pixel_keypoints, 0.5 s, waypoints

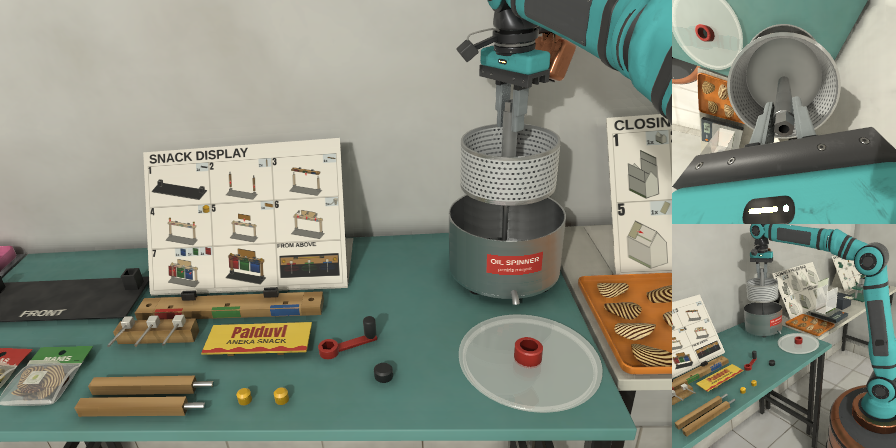R 300 -177 928, 10 87 48, -47 -39 79, 24. Camera 641, -11 -87 -48

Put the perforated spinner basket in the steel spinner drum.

R672340560673437567665432546
